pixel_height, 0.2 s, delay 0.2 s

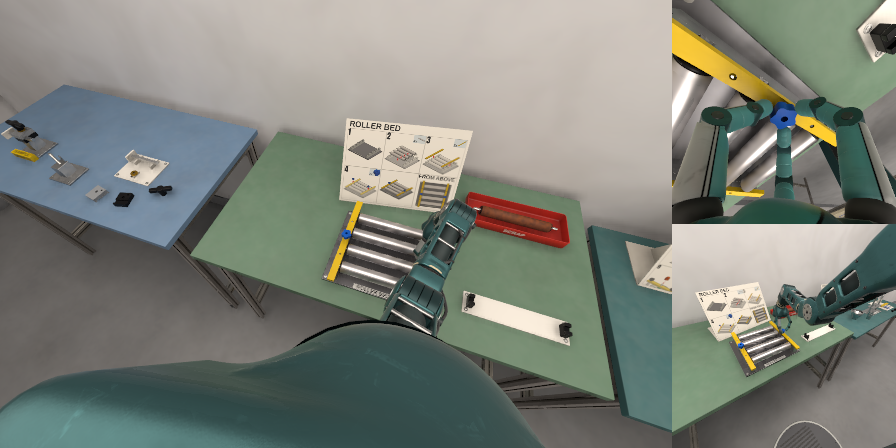R 287 775 403, -2 98 -21, -13 -21 -97, 31, tips 0 -24 152, 20 12 152, -21 12 153. Base. Camera 861, 0 83 56, 100 0 0

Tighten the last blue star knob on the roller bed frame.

R428255088500391500518t500491500i508505500m493504500 B500500500
